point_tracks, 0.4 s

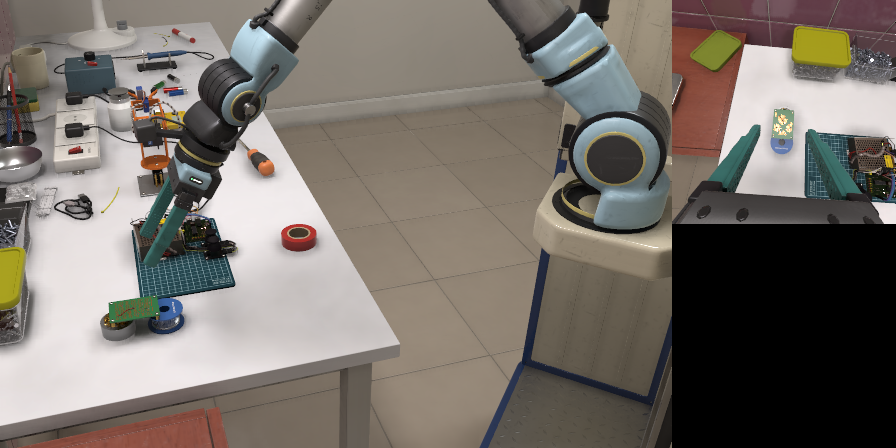R -258 26 1014, -51 81 30, -29 -49 82, 68. Camera 685, 0 -86 -51
0: (188.6, 170.7, 0.978)
1: (152.5, 258.5, 0.978)
2: (147.5, 226.3, 1.051)

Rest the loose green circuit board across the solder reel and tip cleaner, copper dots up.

done
